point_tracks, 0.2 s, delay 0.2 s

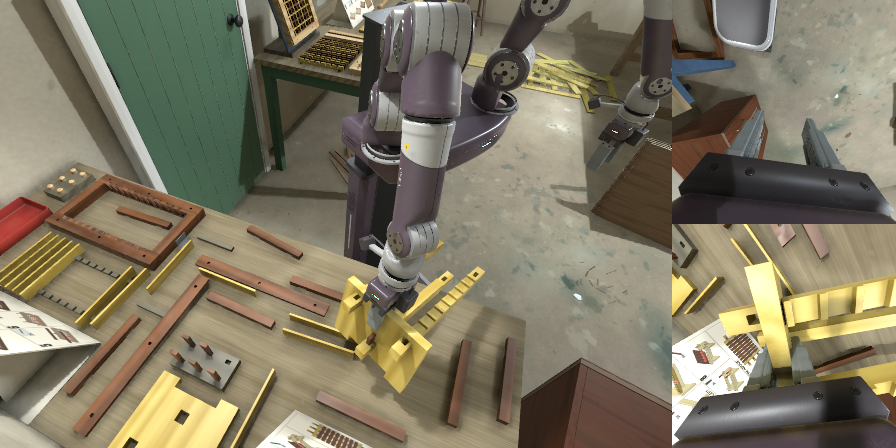R 86 187 690, -15 75 64, 72 -36 60, 22. L 707 -169 929, -1 66 75, 84 -40 37, 54. Base. Camera 845, 2 -66 -75
0: (394.2, 278.0, 0.613)
1: (371.3, 322.8, 0.678)
2: (384.9, 311.6, 0.703)
10: (628.2, 120.2, 0.839)
11: (606.8, 155.2, 0.943)
12: (591.4, 164.5, 0.916)
base: (0.000, 0.000, 0.000)

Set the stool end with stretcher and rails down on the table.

0: (394.2, 276.9, 0.612)
1: (375.4, 318.7, 0.684)
2: (381.9, 313.3, 0.696)
10: (628.2, 120.0, 0.840)
11: (606.8, 155.0, 0.944)
12: (591.3, 164.3, 0.916)
base: (0.007, -0.007, 0.020)
